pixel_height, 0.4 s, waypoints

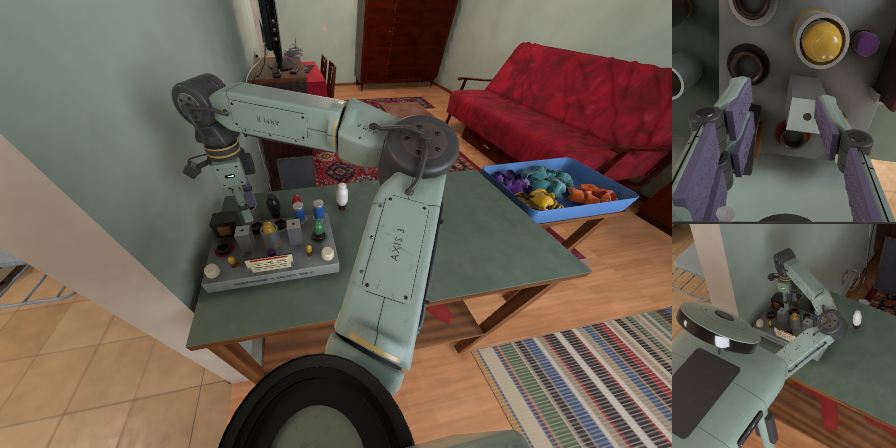R -222 369 419, 1 100 1, 32 0 -95, 44. Base. Camera 530, 0 71 70, 100 0 0

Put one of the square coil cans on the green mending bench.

R236217154500516501500 B500500500
